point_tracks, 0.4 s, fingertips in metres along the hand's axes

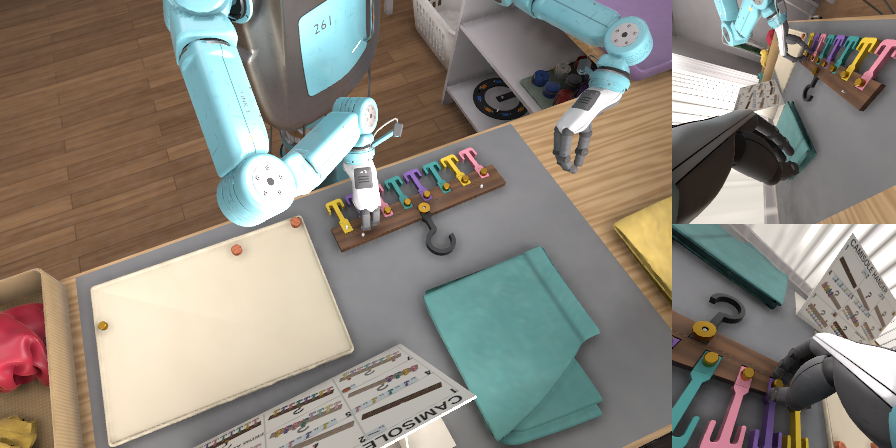R 68 -18 984, 4 49 87, 8 86 -50, 14, tips 15 32 125, 23 61 125, 6 62 125. L 455 -118 886, 21 83 51, 86 -41 31, 10, tips 15 -34 124, 21 -59 125, 4 -59 125. Base. Camera 880, -5 -49 -87
0: (367.8, 182.3, 0.879)
1: (365.9, 207.6, 0.992)
2: (367.8, 221.4, 0.975)
3 thumb: (0.015, 0.032, 0.125)
4 index: (0.023, 0.061, 0.125)
5 middle: (0.006, 0.062, 0.125)
10: (575.5, 100.7, 0.825)
11: (577.9, 158.6, 0.891)
12: (566.9, 164.3, 0.882)
13 thumb: (0.015, -0.034, 0.124)
14 index: (0.021, -0.059, 0.125)
15 middle: (0.004, -0.059, 0.125)
base: (0.000, 0.000, 0.000)

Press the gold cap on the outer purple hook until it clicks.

0: (367.8, 180.1, 0.872)
1: (365.9, 205.8, 0.985)
2: (367.8, 219.9, 0.968)
3 thumb: (0.014, 0.032, 0.125)
4 index: (0.023, 0.062, 0.125)
5 middle: (0.006, 0.061, 0.125)
10: (575.5, 100.7, 0.825)
11: (578.0, 158.5, 0.891)
12: (566.8, 164.4, 0.882)
